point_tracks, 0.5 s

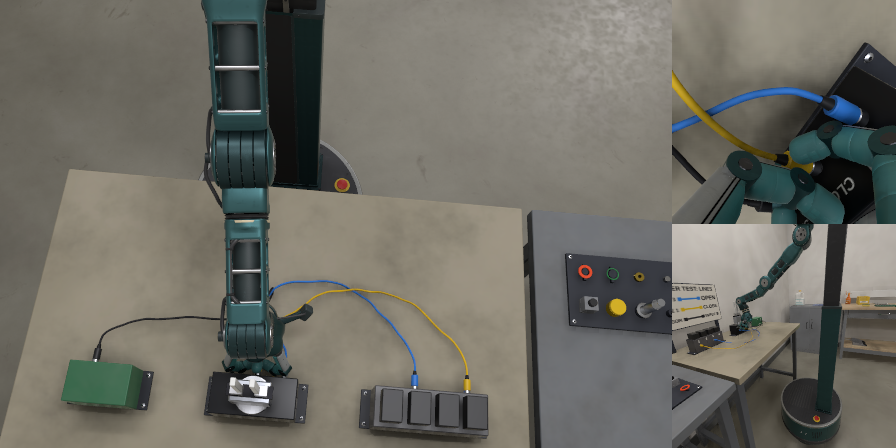R -141 258 1149, -7 63 77, -5 77 -63, 21, tips 0 29 105, 12 7 133, -11 6 133. Base. Camera 2020, 4 -36 -93
0: (256.5, 330.2, 1.056)
1: (260.0, 352.7, 1.161)
2: (257.1, 372.7, 1.136)
3: (0.000, 0.029, 0.105)
4: (0.012, 0.007, 0.133)
5: (-0.011, 0.006, 0.133)
base: (0.000, 0.000, 0.000)

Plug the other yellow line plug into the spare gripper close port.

0: (255.8, 335.4, 1.050)
1: (258.4, 364.9, 1.147)
2: (256.6, 377.1, 1.130)
3: (0.000, 0.028, 0.103)
4: (0.000, 0.000, 0.126)
5: (0.001, 0.000, 0.123)
